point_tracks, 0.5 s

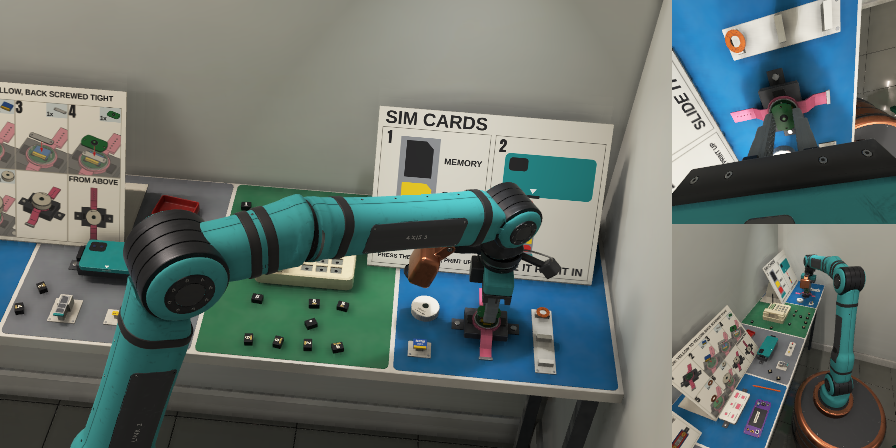R 269 148 1679, -2 72 69, -10 68 -72, 25. Camera 1312, 2 -72 -69
0: (498.4, 259.7, 1.596)
1: (488.6, 297.9, 1.695)
2: (488.9, 317.3, 1.663)

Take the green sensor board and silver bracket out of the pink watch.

0: (524.9, 265.4, 1.587)
1: (513.5, 304.1, 1.685)
2: (514.2, 322.6, 1.654)
